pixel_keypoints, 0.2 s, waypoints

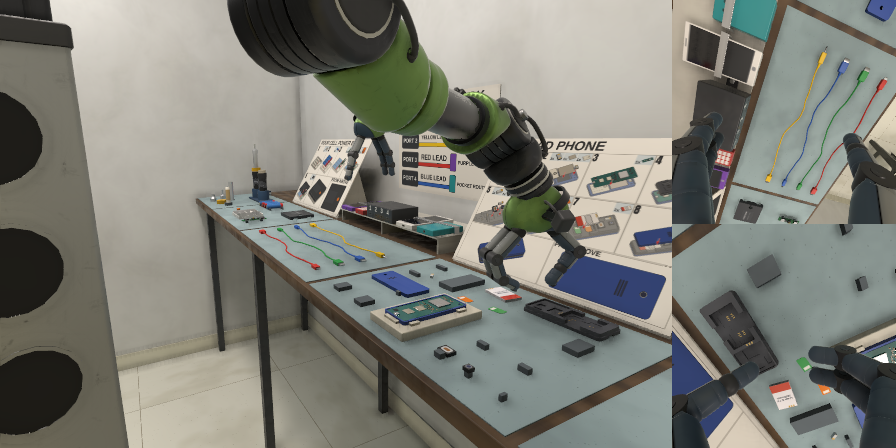R 289 93 610, 2 98 20, -100 4 -9, 47, tips 0 -33 129, 12 32 131, -12 32 130. L 86 -132 1043, 2 98 21, -74 16 -66, 126, tips 0 75 145, 12 -74 147, -12 -74 147. Base. Camera 280, -2 -98 -21

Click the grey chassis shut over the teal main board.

R715480496726595507691603489t500500500i500500500m500500500 L532349500 B500500500
